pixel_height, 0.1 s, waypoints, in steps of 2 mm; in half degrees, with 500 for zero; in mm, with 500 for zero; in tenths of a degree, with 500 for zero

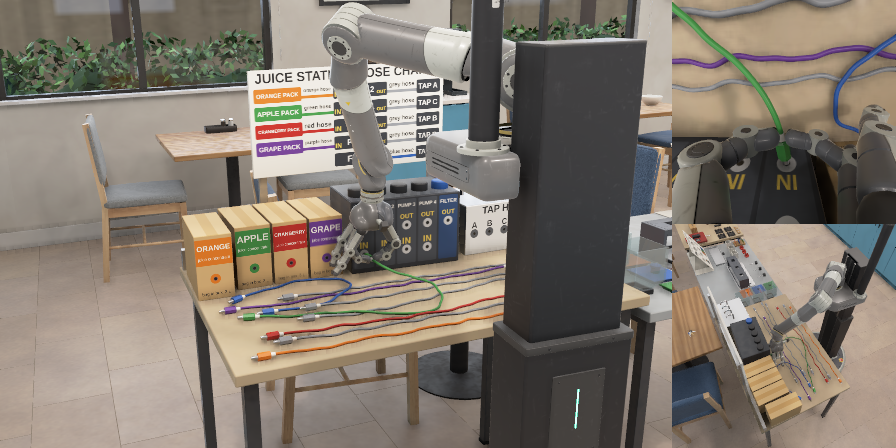R 77 659 1842, -2 99 10, -97 0 -24, 5, tips 0 -17 157, 30 103 173, 0 11 160, -30 95 176. Base. Camera 1508, -1 29 96, 100 2 0

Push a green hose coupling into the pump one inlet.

R368259425502496501495t500516491i500505496m500476484r500500500 B500500499
